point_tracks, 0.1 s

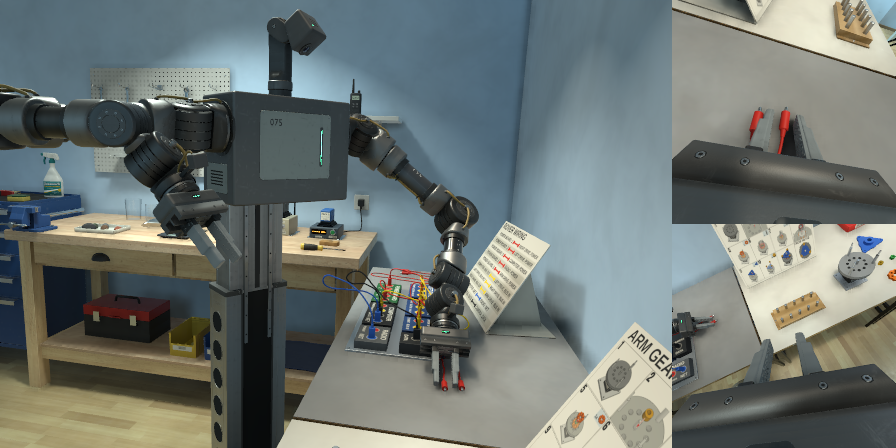R -178 52 759, 61 77 -19, -44 13 -89, 32. L 238 339 1031, -15 69 -71, -99 -6 15, 28. Base. Camera 513, 3 -99 -16
0: (182.7, 198.7, 0.782)
1: (234.4, 252.3, 0.782)
2: (213.1, 258.6, 0.735)
10: (443.7, 331.9, 1.115)
11: (433.2, 377.8, 1.034)
12: (455.9, 380.2, 1.027)
base: (0.000, 0.000, 0.000)

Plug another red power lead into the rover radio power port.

0: (182.8, 198.7, 0.782)
1: (234.4, 252.3, 0.782)
2: (213.1, 258.6, 0.735)
10: (443.5, 331.8, 1.116)
11: (439.5, 378.4, 1.033)
12: (449.1, 379.4, 1.030)
